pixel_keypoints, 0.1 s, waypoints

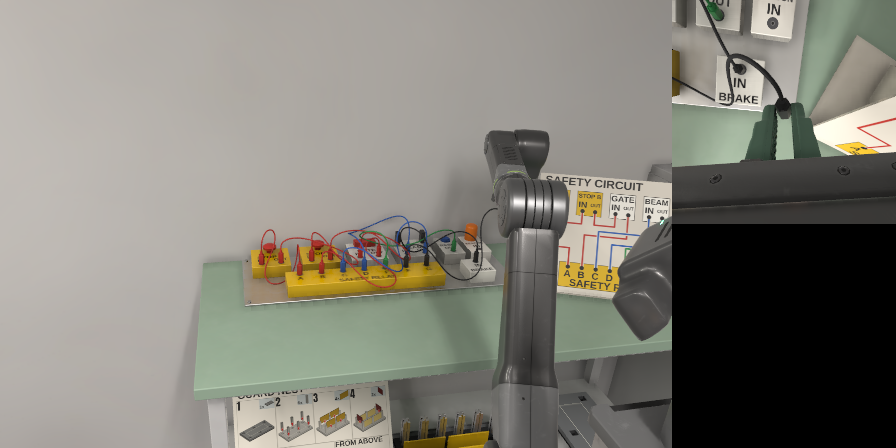R 432 -2 1402, -1 75 66, 92 -24 29, 13. Base. Camera 1575, 2 -91 -41

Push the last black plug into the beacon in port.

R670449535650490549657489546 B500500500
